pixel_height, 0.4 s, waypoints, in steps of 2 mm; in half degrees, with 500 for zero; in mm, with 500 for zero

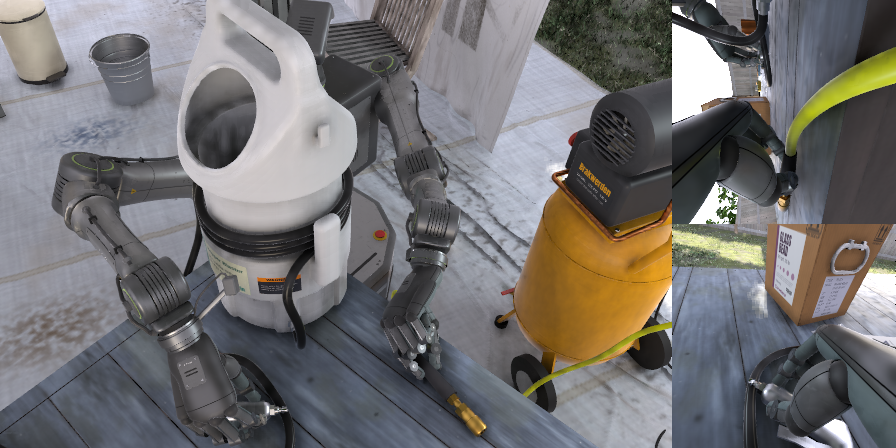R -128 845 410, 40 91 10, 20 2 -98, 20, tips 19 32 148, 26 70 150, 4 70 148, -15 68 144, -33 65 129. L 151 869 502, 37 61 -70, 85 9 52, 5, tips 18 -40 148, 19 -71 149, 8 -53 75, -12 -51 66, -26 -49 61. Camera 1667, 0 72 69, 100 0 0

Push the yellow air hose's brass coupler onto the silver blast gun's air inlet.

R258405413500497499485t503543482i498474489m501491496r501498499l499500500 L434351415497514486495t507460481i507541478m500500500r500500500l501500500
